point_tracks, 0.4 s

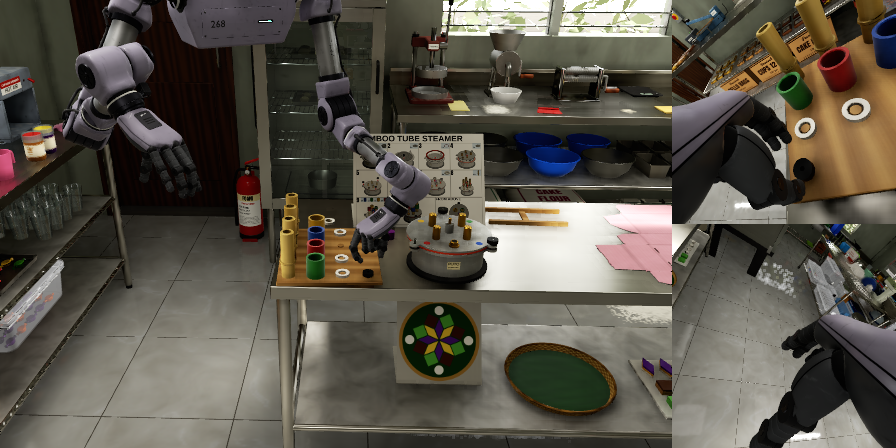R -309 -78 1083, 0 90 43, 89 19 -40, 96, tips 15 -12 123, 26 105 124, 5 106 125, -16 106 122, -40 102 103. L 89 81 1546, -1 91 43, 95 -13 29, 44, tips 15 -17 124, 23 -76 125, 5 -76 125, -11 -40 66, -27 -37 59. Base. Camera 806, 0 -90 -43
0: (159.3, 117.1, 1.032)
1: (143.5, 175.8, 1.107)
2: (192.4, 186.2, 1.060)
3: (0.015, -0.012, 0.123)
4: (0.026, 0.105, 0.124)
5: (0.005, 0.106, 0.125)
6: (-0.016, 0.106, 0.122)
7: (-0.040, 0.102, 0.103)
10: (370.3, 212.3, 1.495)
11: (380.1, 252.1, 1.556)
12: (357.3, 255.6, 1.537)
13: (0.015, -0.017, 0.124)
14: (0.023, -0.076, 0.125)
15: (0.005, -0.076, 0.125)
16: (-0.011, -0.040, 0.066)
17: (-0.027, -0.037, 0.059)
base: (0.000, 0.000, 0.000)

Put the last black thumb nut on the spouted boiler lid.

0: (159.2, 117.1, 1.032)
1: (143.4, 175.9, 1.107)
2: (192.4, 186.2, 1.060)
10: (369.8, 219.1, 1.502)
11: (379.6, 258.5, 1.562)
12: (357.0, 262.0, 1.544)
16: (-0.012, -0.040, 0.065)
17: (-0.027, -0.038, 0.059)
